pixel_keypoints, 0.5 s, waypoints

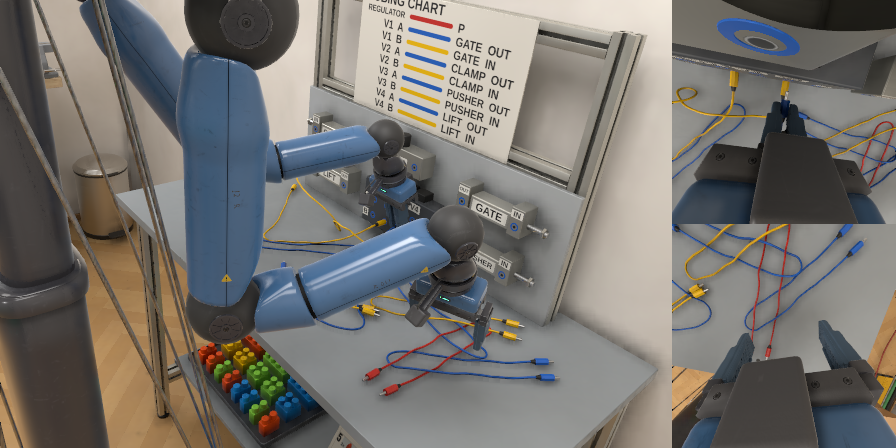R 181 167 926, 10 69 71, 86 30 -41, 94. L 139 -4 1271, 19 74 65, 64 41 -65, 12. Base. Camera 702, 8 -88 -48

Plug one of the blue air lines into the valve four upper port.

R614583500 L557431505567496508561491502 B500500500
